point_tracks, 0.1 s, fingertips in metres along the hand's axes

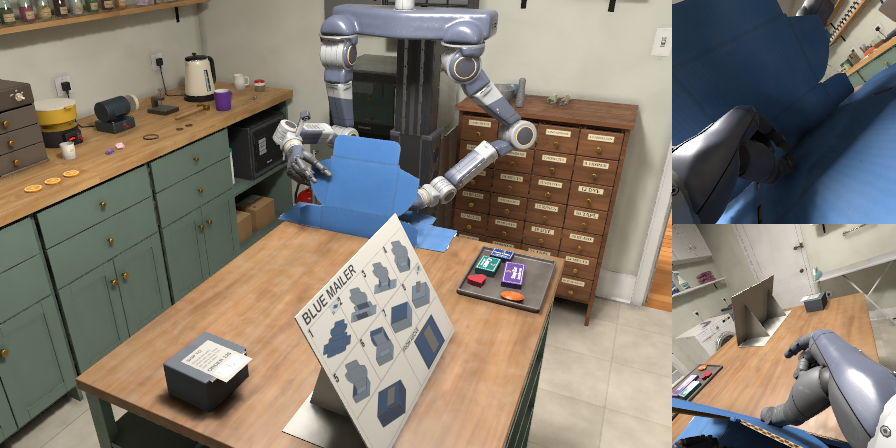R -45 -137 1686, 75 63 -20, -44 25 -86, 53, tips 16 1 124, 15 93 126, 6 43 75, -10 40 66, -21 39 60. L 138 -5 1761, -60 80 -8, 58 50 64, 0, tips 15 -39 123, 16 -60 126, 6 -44 74, -10 -40 66, -22 -39 60. Base. Camera 1685, -2 -89 -45
0: (289.1, 150.8, 1.710)
1: (325.2, 173.5, 1.717)
2: (313.6, 178.1, 1.654)
3 thumb: (0.016, 0.001, 0.124)
4 index: (0.015, 0.093, 0.126)
5 middle: (0.006, 0.043, 0.075)
6 ring: (-0.010, 0.040, 0.066)
7 little: (-0.021, 0.039, 0.060)
10: (403.8, 189.9, 1.770)
11: (382.2, 222.9, 1.767)
12: (378.7, 219.5, 1.754)
13 thumb: (0.015, -0.039, 0.123)
14 index: (0.016, -0.060, 0.126)
15 middle: (0.006, -0.044, 0.074)
16 ring: (-0.010, -0.040, 0.066)
17 little: (-0.022, -0.039, 0.060)
base: (0.000, 0.000, 0.000)

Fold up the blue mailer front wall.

0: (295.7, 150.6, 1.743)
1: (330.9, 173.4, 1.754)
2: (320.1, 177.4, 1.688)
3 thumb: (0.016, -0.002, 0.124)
4 index: (0.015, 0.094, 0.125)
6 ring: (-0.010, 0.040, 0.067)
10: (403.7, 192.6, 1.775)
11: (385.4, 228.3, 1.783)
12: (376.2, 220.2, 1.751)
13 thumb: (0.017, -0.006, 0.126)
14 index: (0.015, -0.060, 0.125)
16 ring: (-0.010, -0.040, 0.065)
17 little: (-0.021, -0.039, 0.060)
